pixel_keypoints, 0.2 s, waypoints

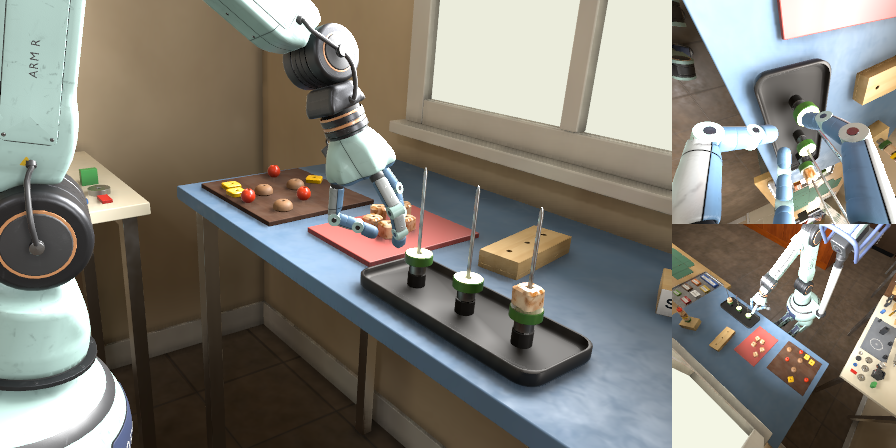R 69 13 863, 35 89 29, 93 -31 -19, 37, tips 0 -16 133, 27 16 147, -28 16 147. Base. Camera 405, 3 -94 -35

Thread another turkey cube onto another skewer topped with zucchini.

R517379564528501558561487552t500500500i500500500m500500500 B500500500
